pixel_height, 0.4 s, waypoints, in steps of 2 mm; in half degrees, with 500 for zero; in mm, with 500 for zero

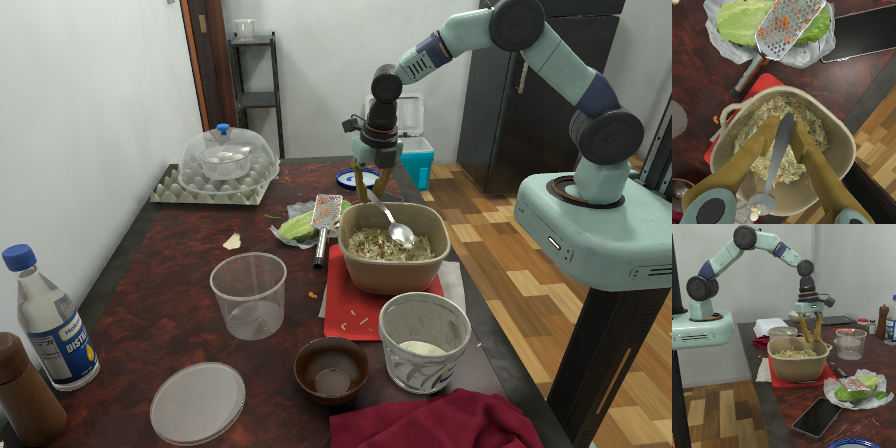R 63 377 744, -9 99 14, 93 4 38, 11. Camera 1281, -1 51 86, 100 1 0

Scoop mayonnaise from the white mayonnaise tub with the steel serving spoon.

R376186448507515501489
